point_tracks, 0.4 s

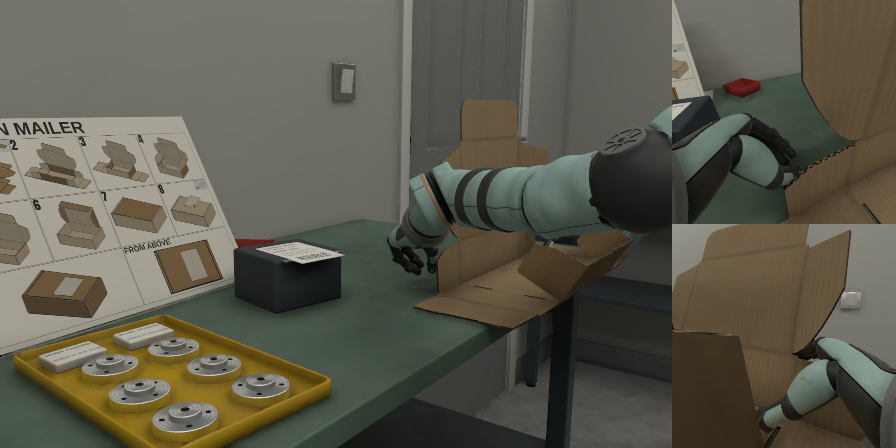R 341 32 1170, -76 59 -26, -64 -66 39, 80, tips 19 -8 104, 17 79 106, 3 90 105. L 135 64 983, 40 67 63, 78 11 -62, 9, tips 13 -27 104, 18 -49 105, 4 -47 105. Base. Camera 276, 0 -98 -18
0: (563.6, 202.3, 1.201)
1: (541.0, 258.9, 1.150)
2: (499.7, 222.5, 1.190)
3: (0.019, -0.008, 0.104)
4: (0.017, 0.079, 0.106)
5: (0.003, 0.090, 0.105)
10: (395.6, 211.9, 0.907)
11: (430.2, 266.1, 0.974)
12: (414.1, 263.3, 0.991)
13: (0.013, -0.027, 0.104)
14: (0.018, -0.049, 0.105)
15: (0.004, -0.047, 0.105)
base: (0.000, 0.000, 0.000)

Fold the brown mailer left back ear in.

0: (564.7, 210.5, 1.198)
1: (540.8, 268.1, 1.151)
2: (500.0, 230.4, 1.188)
3: (-0.003, -0.035, 0.086)
4: (0.018, 0.078, 0.107)
10: (397.0, 211.7, 0.910)
11: (428.9, 265.4, 0.979)
12: (417.8, 263.5, 0.991)
13: (0.012, -0.034, 0.104)
14: (0.018, -0.043, 0.105)
15: (0.004, -0.042, 0.105)
